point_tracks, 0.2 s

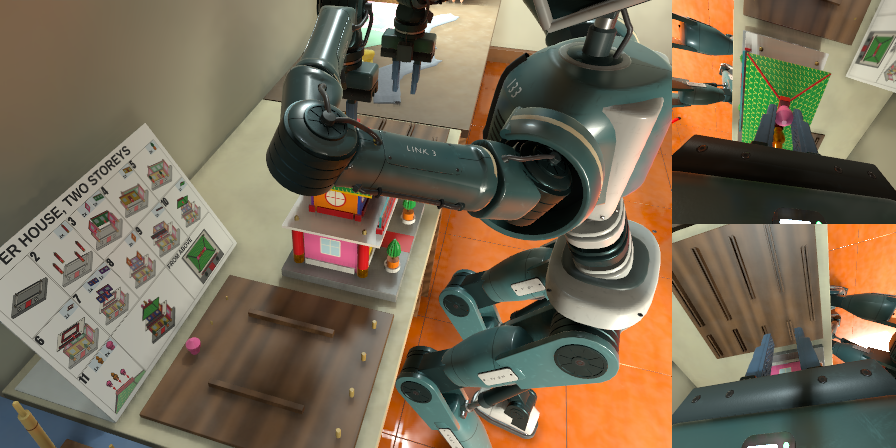R 156 -312 1198, 0 75 66, 95 20 -23, 30. L 8 -159 905, 0 76 65, -95 -20 23, 22. Base. Camera 749, 0 -76 -65
0: (408.4, 33.3, 1.119)
1: (392.9, 84.0, 1.204)
2: (414.7, 87.1, 1.192)
10: (340.6, 63.2, 0.827)
11: (328.3, 128.2, 0.910)
12: (351.4, 132.2, 0.900)
base: (0.000, 0.000, 0.000)

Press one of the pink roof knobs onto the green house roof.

0: (408.4, 33.4, 1.119)
1: (392.9, 84.1, 1.204)
2: (414.6, 87.2, 1.192)
10: (340.6, 65.7, 0.830)
11: (334.3, 131.3, 0.910)
12: (345.3, 133.2, 0.905)
